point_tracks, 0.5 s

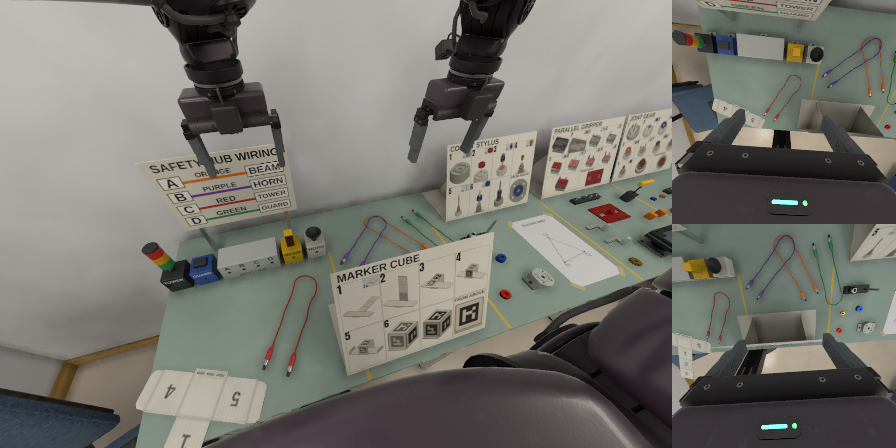R 206 -145 441, 0 67 75, 96 -21 19, 110. L -160 -108 403, 0 67 75, 96 -21 19, 110. Base. Head -17 48. Camera 690, 0 -67 -75
0: (466.4, 79.8, 0.351)
1: (410.2, 154.6, 0.428)
2: (467.6, 144.6, 0.453)
10: (220.8, 88.9, 0.313)
11: (282.3, 157.5, 0.415)
12: (207.5, 169.2, 0.390)
base: (0.000, 0.000, 0.000)
head: (-0.291, 0.838)

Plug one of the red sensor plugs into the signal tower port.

0: (465.7, 80.1, 0.354)
1: (409.9, 154.5, 0.431)
2: (467.0, 144.6, 0.456)
10: (225.8, 133.0, 0.333)
11: (272.4, 195.6, 0.420)
12: (227.8, 190.1, 0.430)
